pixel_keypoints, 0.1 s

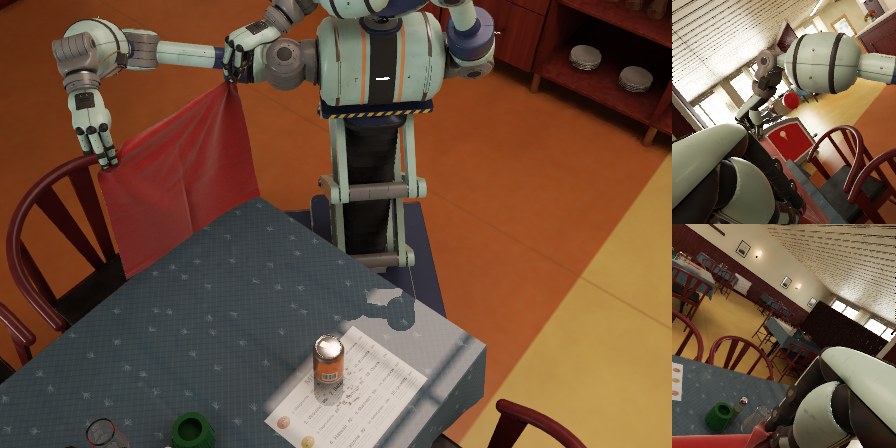R -438 -122 1333, 10 86 49, 26 46 -85, 0, tips 15 39 125, 24 48 125, 7 50 126, -10 43 56. L -224 -325 1506, -34 78 53, 72 -15 68, 0, tips 15 -39 126, 24 -49 125, 7 -51 126, -10 -43 56. Camera 1384, 1 -63 -78

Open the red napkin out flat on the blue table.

R256316500274401500273407500t502518494i497492496m499492496r500499500 L412200500t501484495i497507497m499507497r500500500
